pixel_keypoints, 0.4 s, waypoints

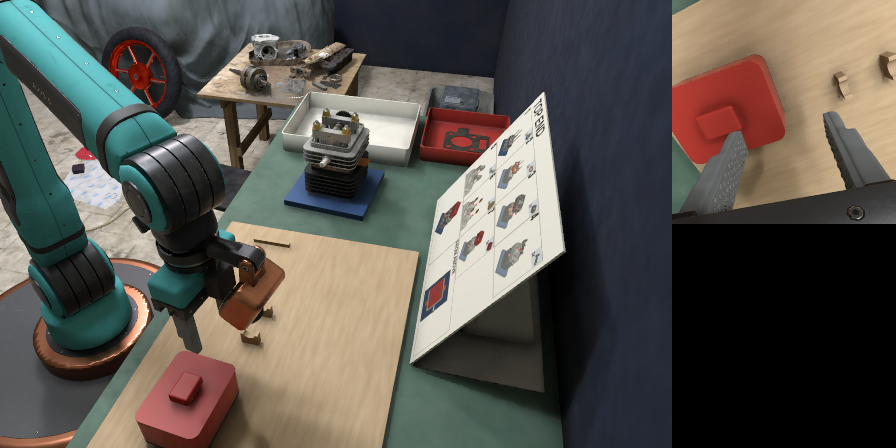R -165 129 688, 1 77 64, 42 -58 69, 60. Camera 1442, 0 -77 -63

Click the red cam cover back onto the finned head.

R329633457331768456364691464
